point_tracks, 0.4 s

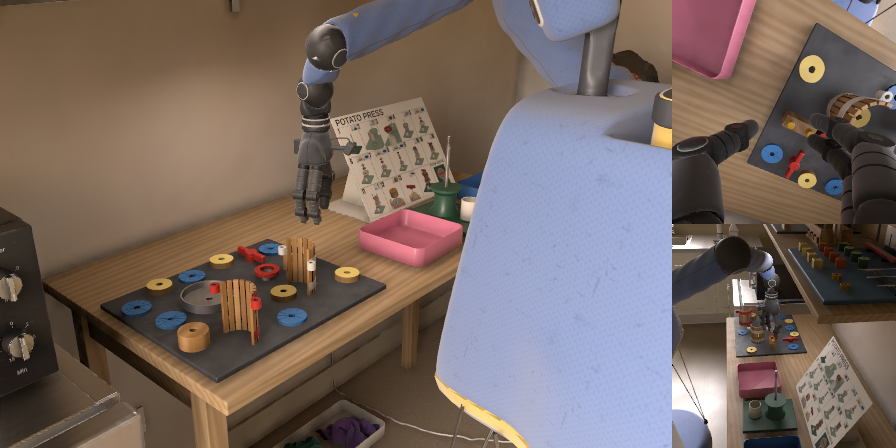R -41 -36 1429, 1 93 37, -32 36 -88, 65, tips 0 -45 176, 15 43 178, -15 43 178. Base. Camera 645, 0 -93 -37
0: (315.5, 154.6, 1.384)
1: (323.0, 200.5, 1.466)
2: (309.6, 213.2, 1.391)
3: (0.000, -0.045, 0.176)
4: (0.015, 0.043, 0.178)
5: (-0.015, 0.043, 0.178)
base: (0.000, 0.000, 0.000)

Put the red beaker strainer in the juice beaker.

0: (277.1, 164.3, 1.334)
1: (285.0, 211.1, 1.418)
2: (272.1, 225.2, 1.340)
